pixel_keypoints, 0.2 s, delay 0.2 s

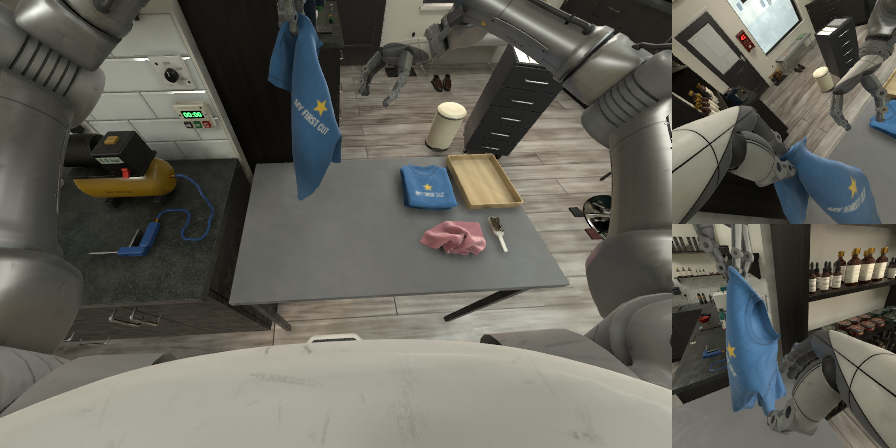R 99 -328 566, -46 79 41, -76 -59 27, 54, tips 13 15 134, 24 86 135, 6 86 135, -12 86 131. L -81 -387 434, 0 54 84, -30 81 -51, 0, tips 17 -44 135, 24 -57 136, 8 -55 136, -11 -52 132. Base. Camera 681, 0 -54 -84

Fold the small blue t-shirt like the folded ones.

R565239534548321516527305523t500500500i500501500m500500500r500500500 L445097501456204500460199500t503474490i498517493m498509496r500499500 B500500500
